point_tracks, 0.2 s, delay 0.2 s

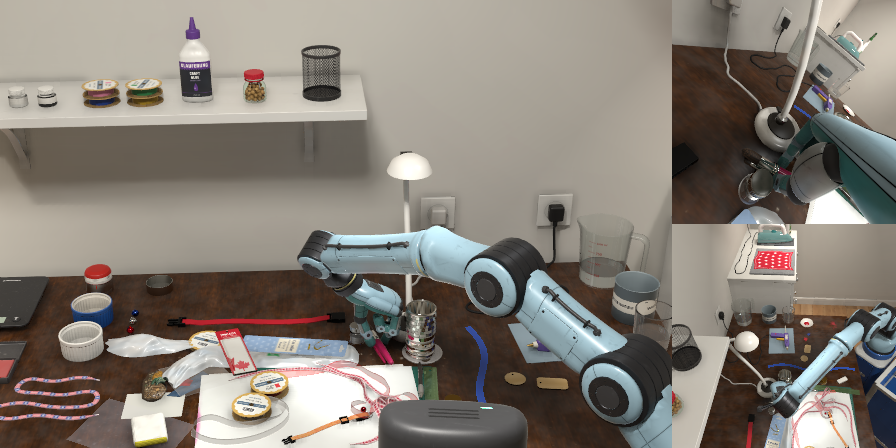R 89 242 2007, 1 90 45, 97 -13 23, 2, tips 18 42 148, 19 70 149, 8 52 81, -12 48 73, -25 48 66. Camera 1130, -1 -90 -44
0: (377.2, 288.4, 1.954)
1: (372.0, 338.3, 2.005)
2: (381.8, 336.7, 2.009)
3: (0.018, 0.042, 0.148)
4: (0.019, 0.070, 0.149)
5: (0.008, 0.052, 0.081)
6: (-0.012, 0.048, 0.073)
7: (-0.025, 0.048, 0.066)

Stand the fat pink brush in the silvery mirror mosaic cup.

0: (376.9, 287.2, 1.952)
1: (372.0, 337.1, 2.003)
2: (381.1, 335.7, 2.007)
3: (0.018, 0.048, 0.146)
4: (0.019, 0.064, 0.147)
5: (0.008, 0.052, 0.080)
6: (-0.012, 0.049, 0.071)
7: (-0.025, 0.048, 0.065)
